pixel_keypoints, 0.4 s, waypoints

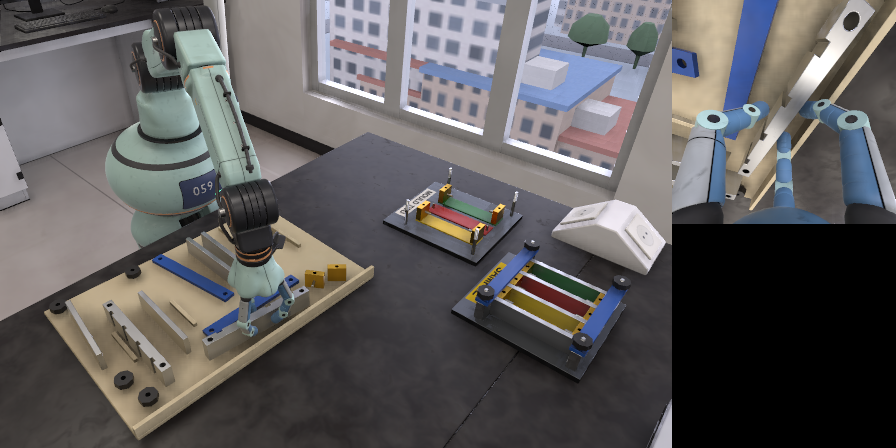R -139 172 951, -2 80 60, 63 48 -61, 38, tips 0 -27 146, 23 14 146, -24 13 146. Base. Camera 733, 0 -82 -58

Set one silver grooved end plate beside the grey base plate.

R419566500416627498431650503t500505500i497498500m504498500
